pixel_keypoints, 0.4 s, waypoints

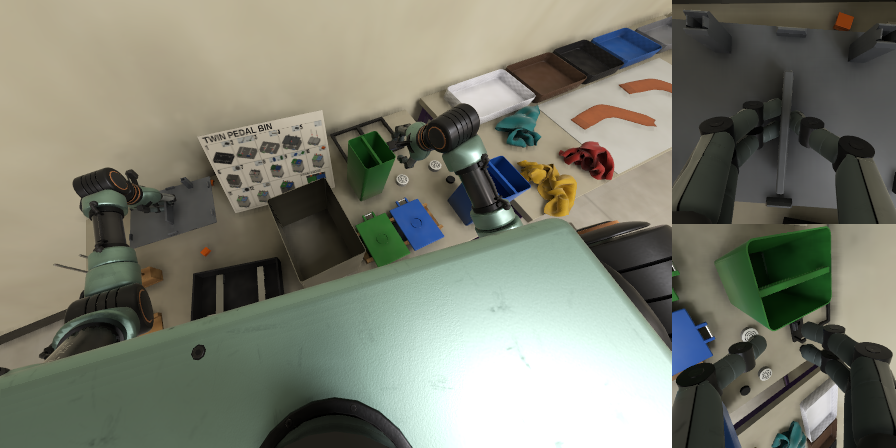R 189 -222 664, -15 -16 97, -22 -96 -19, 32, tips 0 -25 146, 12 24 147, -12 24 146. L -573 -65 754, -12 10 99, 93 -33 15, 2, tips 0 11 145, 12 -8 146, -12 -8 146. Base. Camera 807, 0 -42 -91

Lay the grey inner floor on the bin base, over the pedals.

R583375500565402501561371498t500499500i500500500m500500500 L327509405353512419348515420t500479489i500518491m500517492 B500500500
